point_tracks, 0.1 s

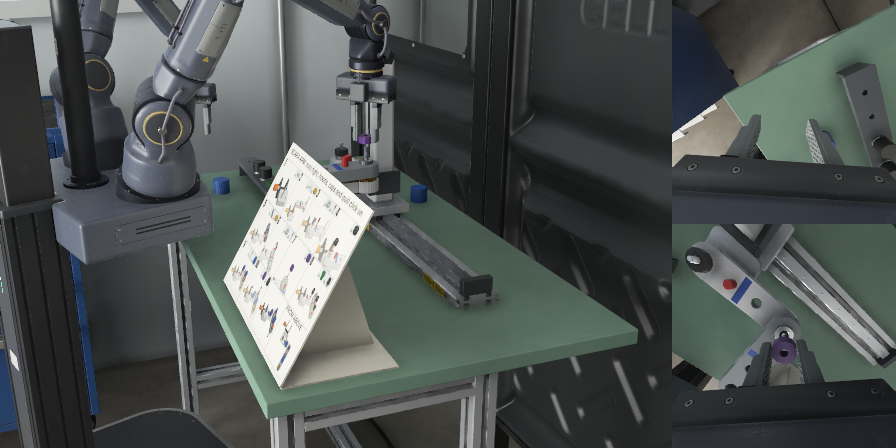R 60 -178 1682, 1 93 37, 90 15 -40, 28. L -371 -251 2226, 2 94 34, 98 6 -21, 53. Base. Camera 664, -2 -94 -34
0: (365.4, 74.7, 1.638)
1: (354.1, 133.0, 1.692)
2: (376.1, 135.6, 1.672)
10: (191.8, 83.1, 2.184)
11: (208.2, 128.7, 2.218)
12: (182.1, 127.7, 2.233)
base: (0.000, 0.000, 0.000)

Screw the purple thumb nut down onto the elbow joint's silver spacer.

0: (365.3, 75.0, 1.639)
1: (356.7, 133.6, 1.690)
2: (373.9, 135.6, 1.675)
10: (191.7, 83.1, 2.184)
11: (208.2, 128.7, 2.218)
12: (182.1, 127.7, 2.233)
